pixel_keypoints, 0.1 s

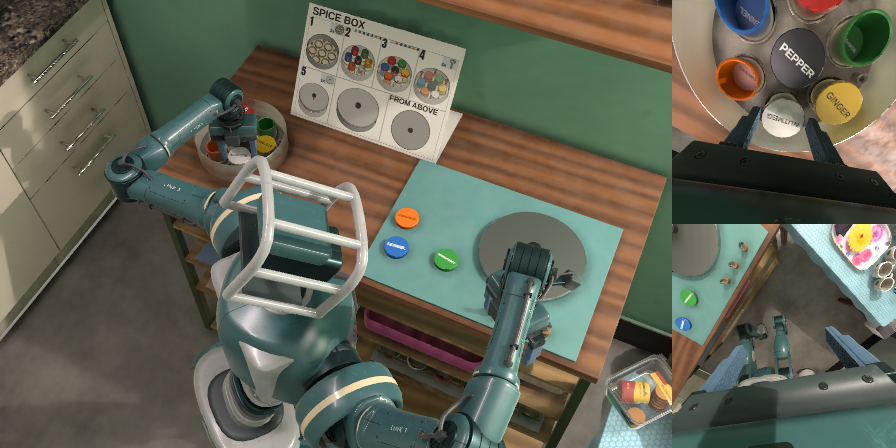R 298 183 1348, 4 58 81, 43 72 -54, 110. L -243 -177 1965, 4 58 82, 100 -3 -3, 64. Base. Camera 2348, -4 -58 -81

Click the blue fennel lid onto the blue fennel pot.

R681604500 L396335490419384491385385491
